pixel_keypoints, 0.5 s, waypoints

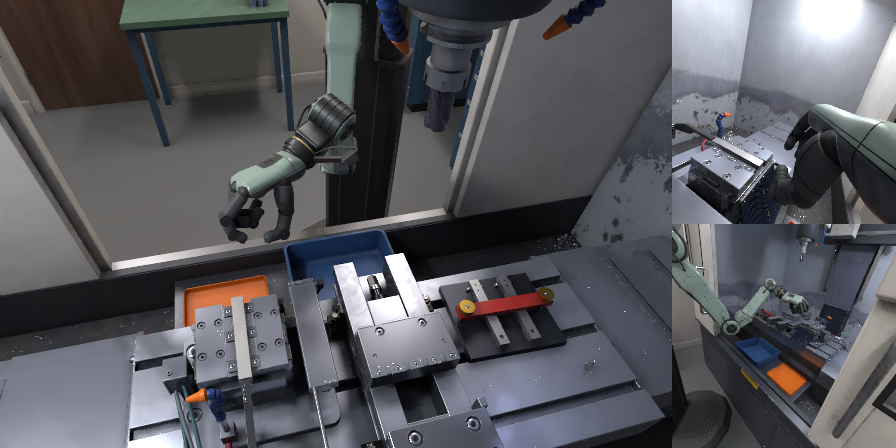R -141 33 750, -18 96 23, -83 -3 -55, 16, tips 22 31 129, 23 81 131, 8 53 89, -13 48 79. Base. Camera 1730, 2 -69 -73

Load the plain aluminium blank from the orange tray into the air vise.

R438389534432492518414489514t500500500i500500500m500500500r500500499 B500500500
